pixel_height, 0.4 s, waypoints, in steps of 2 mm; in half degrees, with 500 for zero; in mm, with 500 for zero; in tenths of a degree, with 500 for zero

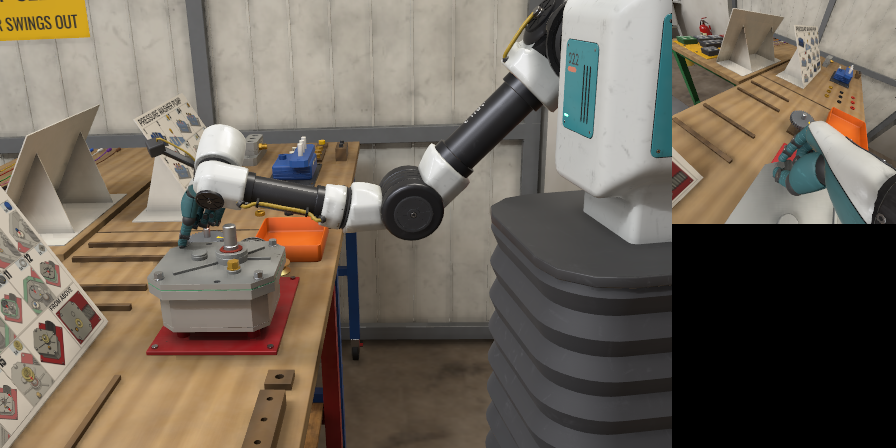R -291 425 1191, -37 93 -4, -12 0 99, 0, tips 16 37 124, 16 61 125, 7 44 73, -10 40 64, -21 39 58. Base. Camera 1442, -1 32 95, 100 4 0

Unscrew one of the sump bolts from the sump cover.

R182237509516400476499t501517494i502485494m500500496r500500495l501500496 B500500500
